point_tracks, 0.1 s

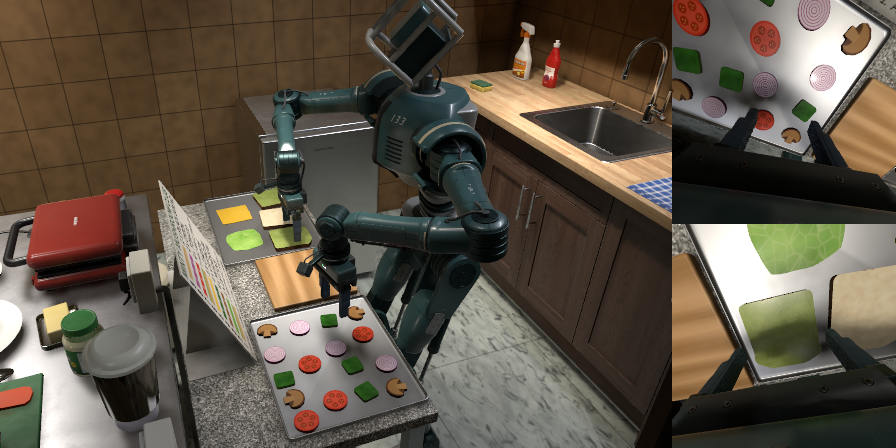R -129 8 1648, 0 85 52, -33 -49 80, 110. L -4 174 1267, 0 85 52, -52 -45 73, 70. Base. Camera 915, 0 -85 -52
0: (288.8, 189.5, 1.585)
1: (296.9, 237.3, 1.596)
2: (285.0, 215.0, 1.700)
10: (333.0, 256.9, 1.204)
11: (323.2, 290.1, 1.300)
12: (344.0, 312.0, 1.235)
base: (0.000, 0.000, 0.000)

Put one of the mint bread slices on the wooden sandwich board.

0: (287.5, 196.4, 1.596)
1: (295.4, 243.9, 1.607)
2: (283.6, 221.3, 1.711)
10: (332.9, 256.8, 1.204)
11: (323.1, 290.0, 1.300)
12: (343.9, 311.9, 1.235)
